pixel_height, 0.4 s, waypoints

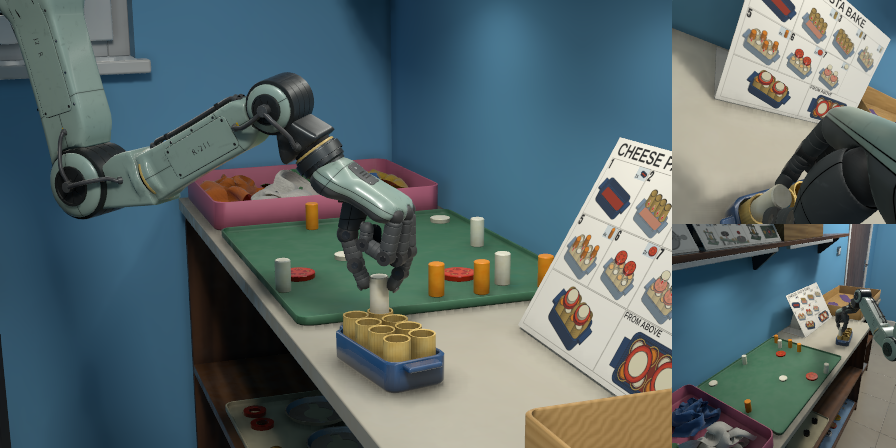R 49 393 1366, 1 100 0, 95 -1 -32, 10, tips 20 35 148, 21 74 150, 9 54 76, -13 51 68. Base. Camera 501, 0 23 97, 100 2 0

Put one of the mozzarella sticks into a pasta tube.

R378284098500500500490t501510498i502491497m500499500r500499500
